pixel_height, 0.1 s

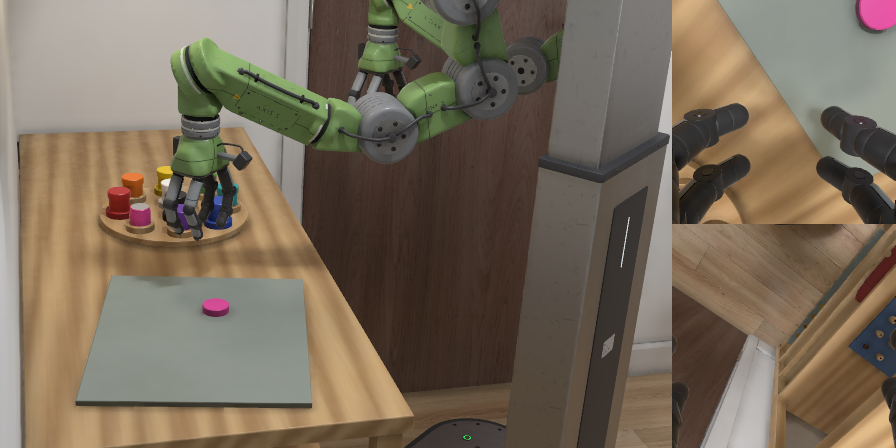R 118 662 2167, 0 100 0, -60 0 -80, 126, tips 18 -74 147, 18 74 147, -18 74 147, -18 -74 147. L -181 697 1644, 0 100 1, -51 1 -86, 44, tips 18 30 146, 18 -30 147, -18 -30 147, -18 30 147. Base. Camera 802, 2 39 92, 100 -5 0

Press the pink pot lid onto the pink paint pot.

R377113140500500500500 L206238101499489500501t500500500i500500500m500500500r500500501 B500500500
